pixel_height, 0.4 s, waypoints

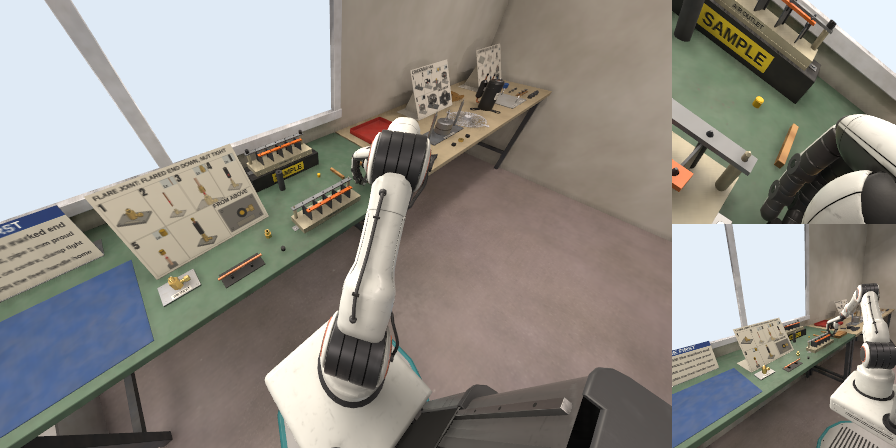R 114 621 822, -3 100 3, -65 -4 76, 3, tips 21 52 176, 34 78 178, 8 75 177, -14 58 85, -30 58 77. Base. Head -41 48. Camera 669, 0 75 67, 100 0 0

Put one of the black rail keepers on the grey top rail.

R357167121500500500497t502509497i498494498m500497498r499501495l500501496 B500500500 E501500
